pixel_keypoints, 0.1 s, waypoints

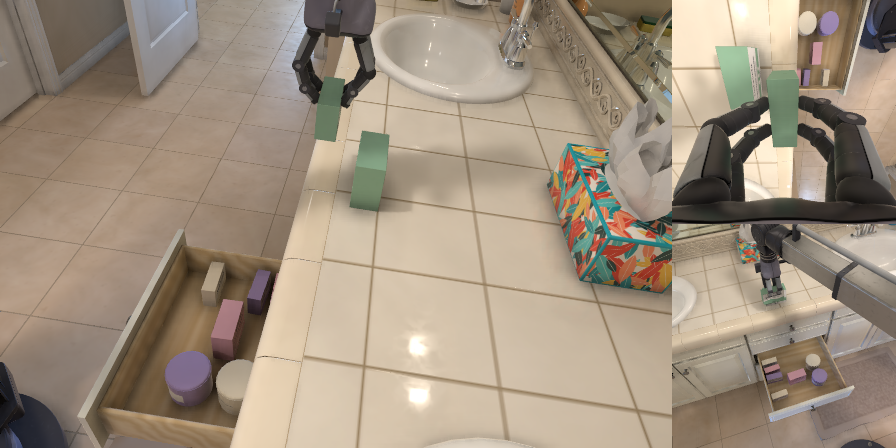R -6 -196 699, -10 73 67, -99 -14 1, 27, tips 18 -22 146, 18 22 146, -18 22 146, -18 -21 146. Camera 930, 10 -73 -67

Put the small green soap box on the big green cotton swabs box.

R537186480536315483513312481t500509497i500487496m500488496r500513496
